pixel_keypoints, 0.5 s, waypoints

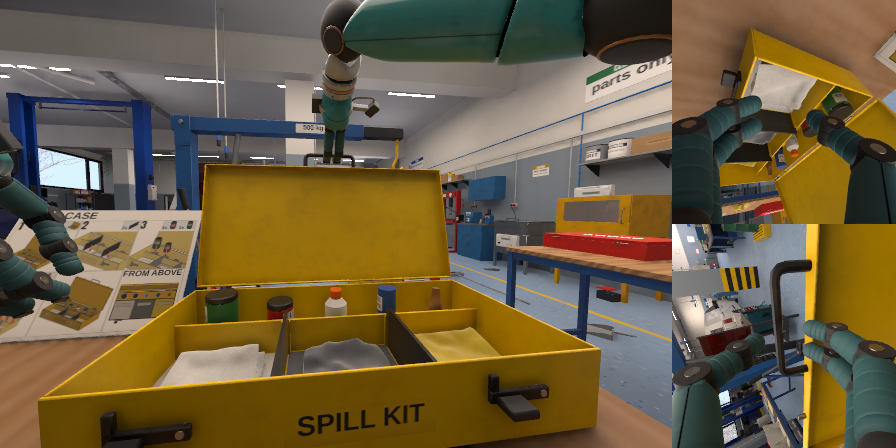R -13 -179 534, -11 42 90, 6 91 -42, 34, tips 0 -26 145, 12 25 146, -12 25 146. L -260 47 203, 22 87 44, -50 -28 82, 40, tips 0 29 146, 12 -28 147, -12 -28 147. Base. Head -8 3. Camera 1111, 0 -100 -5

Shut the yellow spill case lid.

R496332575491383556492404564t500500500i500500500m500500500 L109370500232552508193604489t500500500i500500500m500500500 B500500500
